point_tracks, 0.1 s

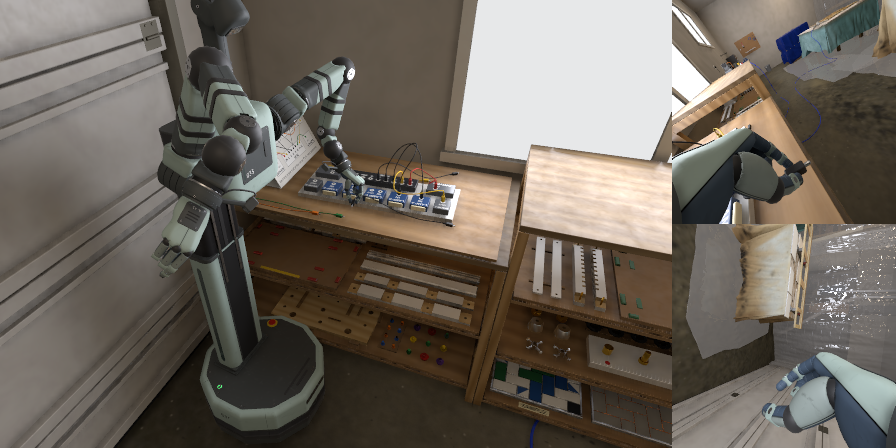R -277 68 722, -62 66 43, 5 58 -81, 11, tips 13 22 104, 13 56 105, 6 37 62, -8 34 55. L 65 -86 1614, -7 95 29, -95 -15 27, 2, tips 14 -29 104, 13 -50 105, 5 -38 53, -9 -36 47. Base. Camera 996, -3 -81 -58
0: (202.1, 215.7, 0.670)
1: (169.3, 258.0, 0.735)
2: (164.3, 270.5, 0.709)
3: (0.013, 0.022, 0.104)
4: (0.013, 0.056, 0.105)
5: (0.006, 0.037, 0.062)
6: (-0.008, 0.034, 0.055)
10: (355.3, 167.3, 1.579)
11: (349.8, 199.2, 1.617)
12: (355.5, 200.0, 1.611)
13: (0.014, -0.029, 0.104)
14: (0.013, -0.050, 0.105)
15: (0.005, -0.038, 0.053)
16: (-0.009, -0.036, 0.047)
base: (0.000, 0.000, 0.000)

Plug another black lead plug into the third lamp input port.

0: (202.0, 215.5, 0.670)
1: (169.3, 257.9, 0.735)
2: (164.3, 270.3, 0.709)
10: (352.5, 164.2, 1.605)
11: (347.0, 195.7, 1.642)
12: (352.2, 196.5, 1.637)
13: (0.014, -0.034, 0.103)
14: (0.014, -0.045, 0.103)
15: (0.005, -0.038, 0.054)
16: (-0.009, -0.036, 0.048)
